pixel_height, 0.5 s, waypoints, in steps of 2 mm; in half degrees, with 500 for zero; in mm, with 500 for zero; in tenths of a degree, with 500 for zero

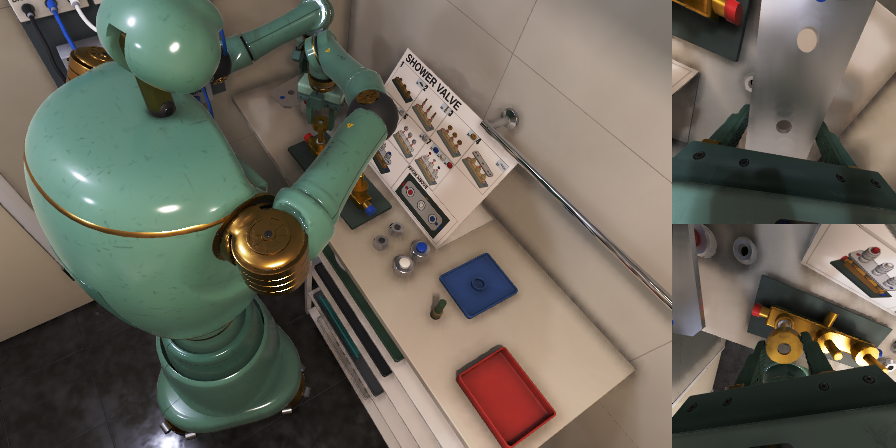R 7 825 857, 0 100 -1, 93 0 -37, 46. L -14 854 1050, 0 100 0, -70 0 72, 84. Base. Camera 1762, 5 84 55, 100 -6 0

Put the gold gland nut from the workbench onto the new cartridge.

R320123464500500500490 L314080454500500500490 B500500500
